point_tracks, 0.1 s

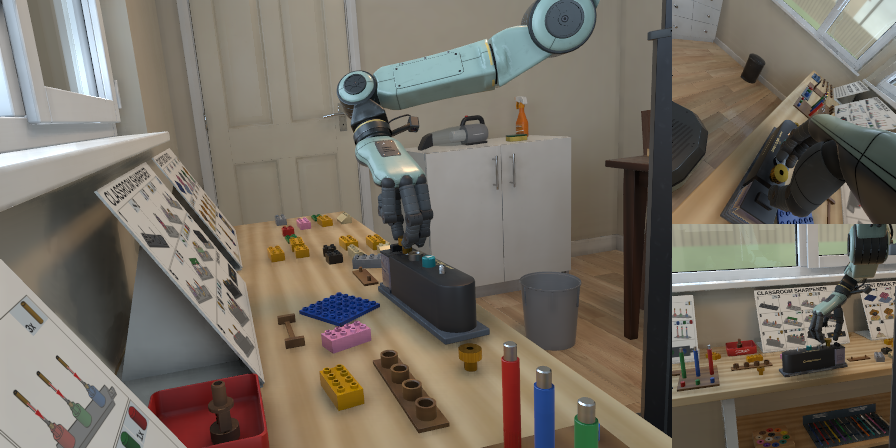R 115 16 869, 8 97 21, 29 18 -94, 38, tips 19 28 148, 30 85 150, 8 85 149, -13 48 79. Base. Camera 325, -9 -97 -21
0: (400.5, 160.2, 0.844)
1: (397.4, 229.3, 0.896)
2: (412.1, 236.0, 0.842)
3: (0.019, 0.028, 0.148)
4: (0.030, 0.085, 0.150)
5: (0.008, 0.085, 0.149)
6: (-0.013, 0.048, 0.079)
base: (0.000, 0.000, 0.000)

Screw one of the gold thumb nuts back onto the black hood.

0: (400.5, 159.5, 0.843)
1: (392.9, 229.7, 0.891)
2: (417.7, 234.3, 0.845)
5: (0.008, 0.086, 0.149)
6: (-0.013, 0.049, 0.079)
